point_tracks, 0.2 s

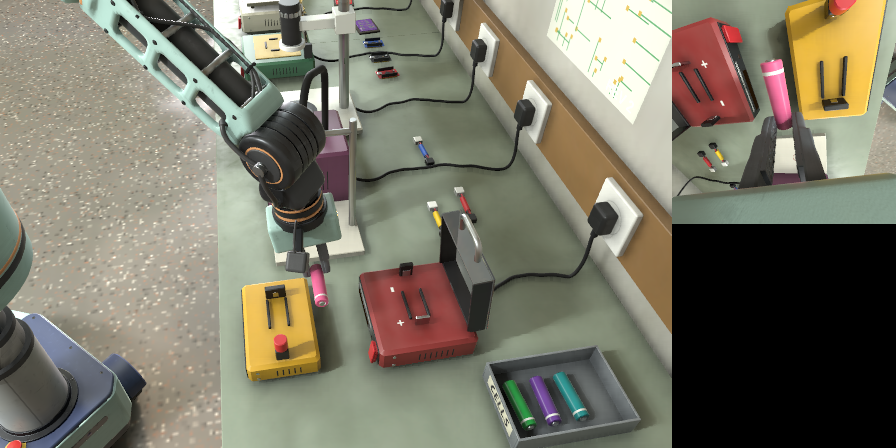R -26 72 779, 14 69 71, -98 22 -1, 16. Camera 691, -1 -71 -70
0: (300.6, 214.1, 0.694)
1: (329.1, 270.8, 0.779)
2: (304.1, 276.4, 0.778)

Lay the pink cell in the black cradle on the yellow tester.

0: (277.8, 221.4, 0.697)
1: (302.1, 278.7, 0.783)
2: (279.5, 282.8, 0.781)
